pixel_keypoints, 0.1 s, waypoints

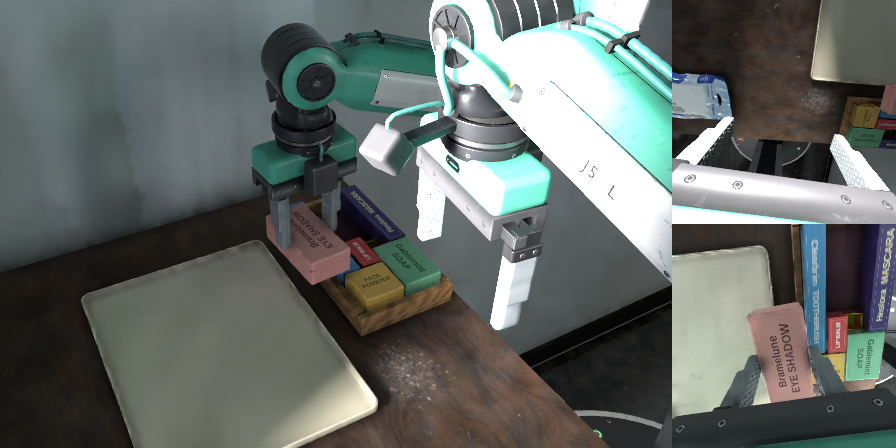R -35 5 838, -1 80 60, 84 -32 44, 54. L 108 35 584, 0 80 60, -39 -56 74, 110. Camera 620, 0 -80 -60

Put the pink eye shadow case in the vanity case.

R474362519453502520498478514 L645375500590498500671638500
